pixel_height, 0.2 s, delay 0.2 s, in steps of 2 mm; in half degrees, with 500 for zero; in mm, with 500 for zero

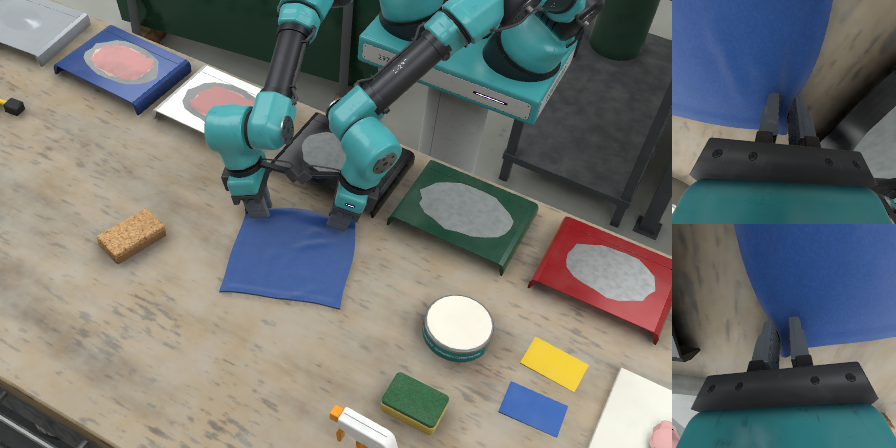R -93 1233 1116, 25 96 -11, -15 -7 -99, 16. L 59 1233 1093, -27 96 -3, 15 7 99, 16. Camera 2131, 3 75 66, 100 -4 0

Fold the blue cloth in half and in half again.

R258211447500500500492 L337222447500500500493
